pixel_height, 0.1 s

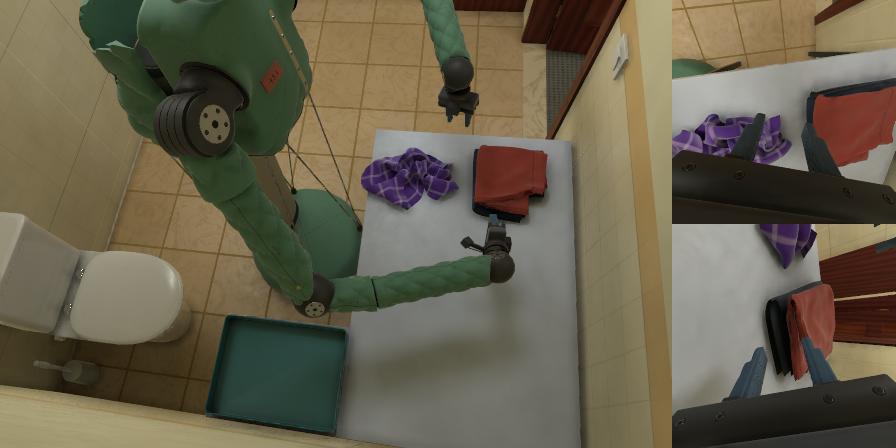R 309 1464 586, 11 57 81, 8 -82 57, 45. L 232 1385 915, 11 99 -8, 87 -14 -47, 47. Base. Camera 1547, -10 92 38, 99 11 0

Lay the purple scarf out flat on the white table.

R491224083 L457123152503517502497 B500500500
